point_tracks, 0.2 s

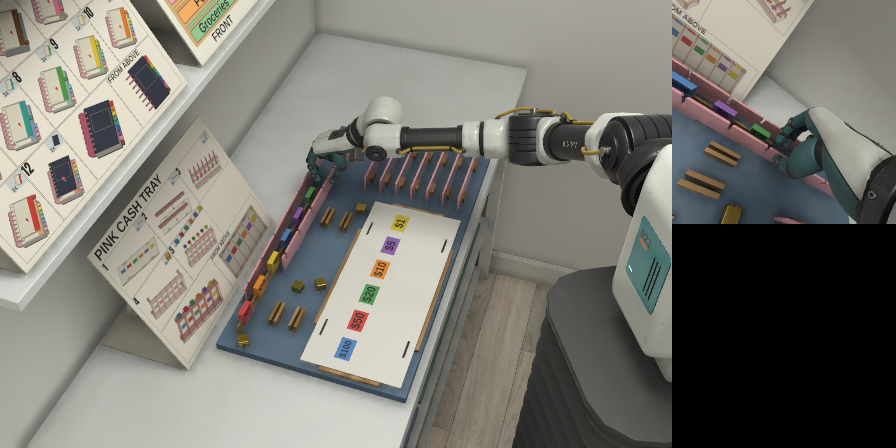R -23 -105 1796, -9 68 73, -93 -32 18, 16, tips 15 31 124, 24 62 125, 7 62 126, -10 40 66, -21 39 60. Base. Camera 1261, -2 -71 -70
0: (329.2, 134.7, 1.708)
1: (332.3, 178.1, 1.792)
2: (317.2, 173.2, 1.799)
3: (0.015, 0.031, 0.124)
4: (0.024, 0.062, 0.125)
5: (0.007, 0.062, 0.126)
6: (-0.010, 0.040, 0.066)
7: (-0.021, 0.039, 0.060)
base: (0.000, 0.000, 0.000)

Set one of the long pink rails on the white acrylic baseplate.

0: (329.6, 140.2, 1.719)
1: (332.1, 183.2, 1.803)
2: (316.9, 178.2, 1.809)
3: (0.015, 0.031, 0.125)
4: (0.024, 0.063, 0.125)
6: (-0.010, 0.040, 0.067)
